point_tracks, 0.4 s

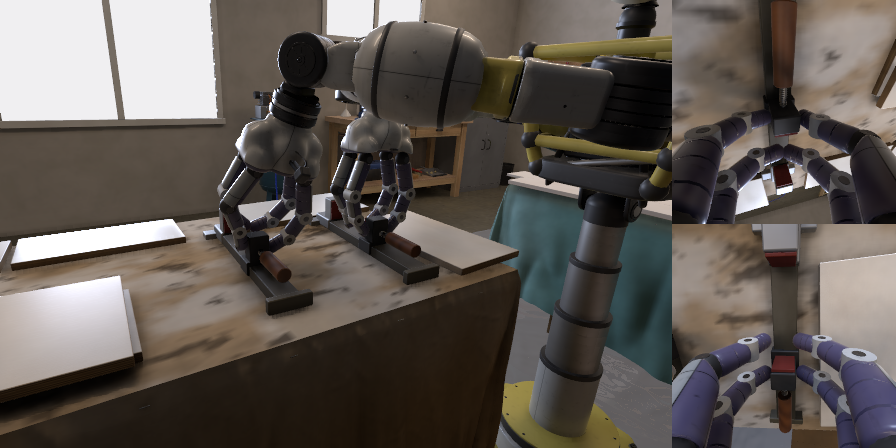R 76 -10 930, -8 96 28, 87 -7 49, 33, tips 29 -32 237, 29 27 236, -29 33 238, -29 -33 238. L -161 17 810, -36 84 41, -84 -9 -54, 36, tips 30 30 235, 29 -32 235, -29 -11 228, -29 10 228. Camera 353, 2 -95 -32
0: (374.3, 166.0, 0.896)
1: (358.7, 219.6, 0.917)
2: (378.0, 218.0, 0.943)
3: (0.029, -0.032, 0.237)
4: (0.029, 0.027, 0.236)
5: (-0.029, 0.033, 0.238)
6: (-0.029, -0.033, 0.238)
10: (270.9, 177.6, 0.761)
11: (239.3, 230.2, 0.795)
12: (266.4, 232.6, 0.825)
13: (0.030, 0.030, 0.235)
14: (0.029, -0.032, 0.235)
15: (-0.029, -0.011, 0.228)
16: (-0.029, 0.010, 0.228)

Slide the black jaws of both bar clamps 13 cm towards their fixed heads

0: (375.1, 148.8, 0.886)
1: (325.6, 205.1, 0.866)
2: (407.6, 200.6, 0.975)
3: (0.029, -0.120, 0.234)
4: (0.029, 0.120, 0.235)
5: (-0.029, 0.117, 0.234)
6: (-0.029, -0.117, 0.234)
10: (270.2, 157.0, 0.751)
11: (226.5, 209.6, 0.773)
12: (275.6, 215.3, 0.828)
13: (0.030, 0.060, 0.234)
14: (0.029, -0.058, 0.235)
15: (-0.029, -0.048, 0.234)
16: (-0.029, 0.048, 0.234)
